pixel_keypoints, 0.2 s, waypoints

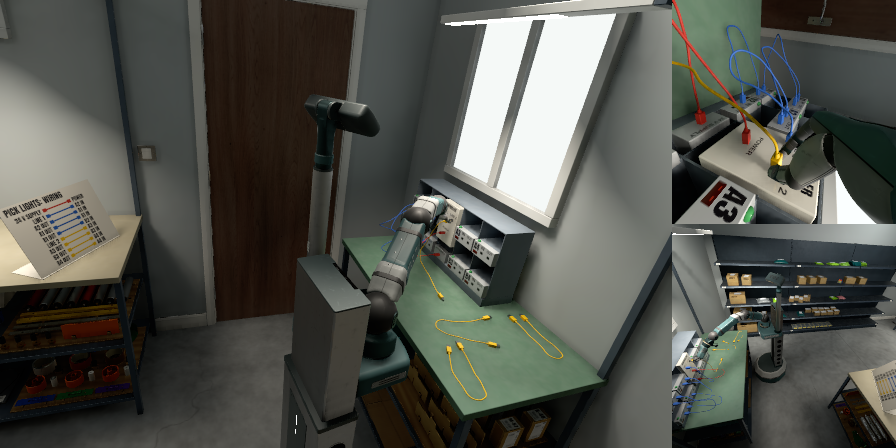R 517 -19 1716, 72 45 52, -37 -38 85, 4, tips 16 33 124, 16 59 125, 7 45 62. Base. Camera 918, 10 -91 -41

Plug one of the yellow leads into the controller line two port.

R594474501609493505608492498t500509498i501491497m500500500 B500500500
